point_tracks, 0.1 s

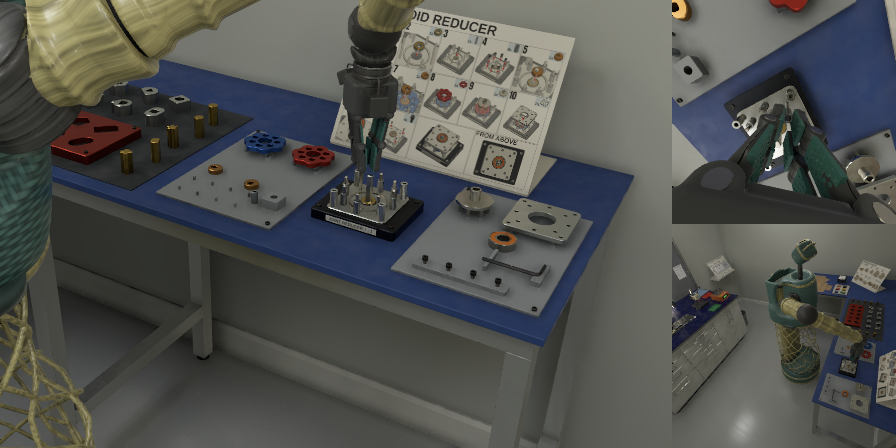R 52 -115 1475, -5 87 50, 96 -10 27, 11. Base. Camera 722, 5 -87 -50
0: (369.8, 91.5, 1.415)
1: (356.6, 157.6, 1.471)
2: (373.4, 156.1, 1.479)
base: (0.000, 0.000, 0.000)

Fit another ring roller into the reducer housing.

0: (369.4, 93.1, 1.418)
1: (359.2, 158.7, 1.475)
2: (370.2, 157.8, 1.480)
